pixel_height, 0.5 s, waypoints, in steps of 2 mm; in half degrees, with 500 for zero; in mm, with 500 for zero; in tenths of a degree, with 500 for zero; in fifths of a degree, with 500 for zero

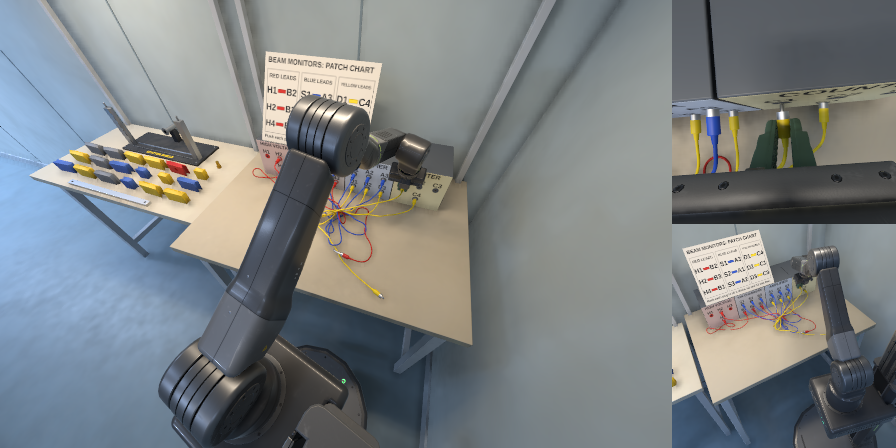R 244 572 653, 13 91 38, 95 0 -32, 13. Base. Head -57 50. Camera 1531, 0 77 64, 100 0 0

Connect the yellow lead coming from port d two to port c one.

R402184480500500500487 B500500500
